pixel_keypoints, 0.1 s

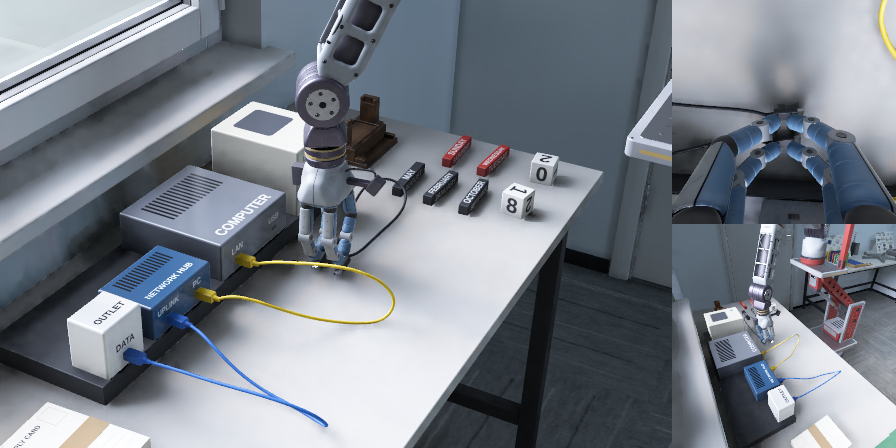R -9 37 1679, 4 87 49, -40 47 -79, 5, tips 18 -11 147, 18 11 147, -18 10 147, -18 -12 147. Base. Camera 1661, 2 -86 -51

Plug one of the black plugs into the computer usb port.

R491425498496524499488538497t500500500i500500500m500500500r500501500 B500500500
